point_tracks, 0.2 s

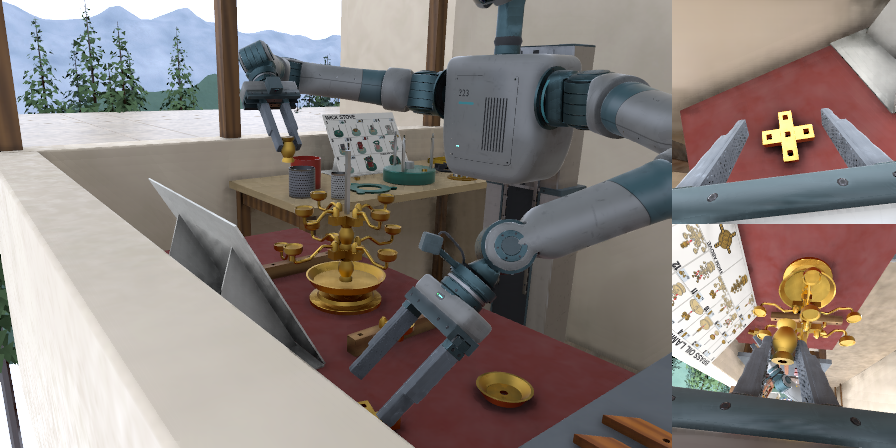R -106 -177 1175, 33 85 -40, 88 -12 46, 33. L 51 221 710, -68 73 0, -28 -26 92, 100. Base. Camera 463, 1 -96 -26
0: (271.6, 101.6, 1.223)
1: (275.8, 143.6, 1.163)
2: (297.7, 142.4, 1.187)
10: (433.9, 322.5, 0.710)
11: (358.4, 365.6, 0.766)
12: (390.0, 415.2, 0.655)
base: (0.000, 0.000, 0.000)

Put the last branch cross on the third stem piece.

0: (286.7, 83.0, 1.184)
1: (293.3, 125.2, 1.124)
2: (311.4, 124.6, 1.143)
10: (432.3, 325.8, 0.712)
11: (356.6, 368.8, 0.766)
12: (388.7, 418.3, 0.655)
